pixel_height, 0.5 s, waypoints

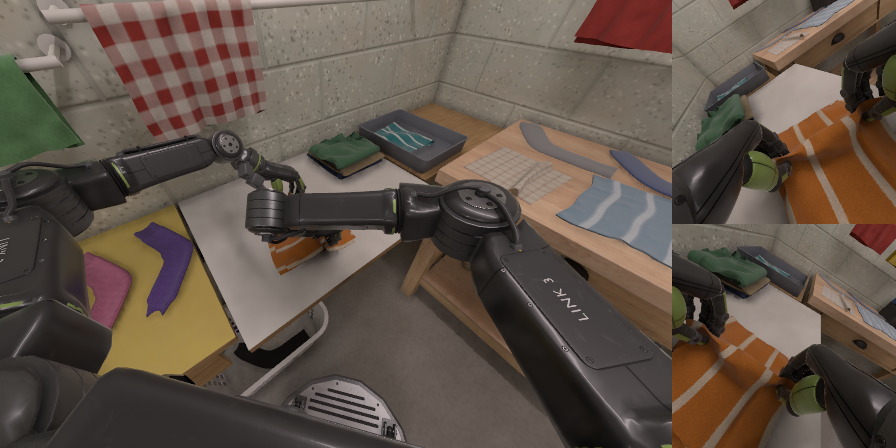R -45 441 357, -7 99 16, 80 -4 59, 0, tips 16 46 121, 21 59 125, 4 57 124, -12 62 121, -27 57 109. L -122 443 481, 15 98 -11, -87 8 -49, 0, tips 17 -46 121, 20 -61 125, 4 -61 124, -12 -64 121, -27 -59 110. Base. Head 12 48. Camera 495, 0 74 67, 100 0 0

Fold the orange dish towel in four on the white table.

R316223098497500501500t501513495i499488496m500496499r500501500l500499500 L290189097504498495499t501489495i500511496m500505498r500500500l500500500 B500500500
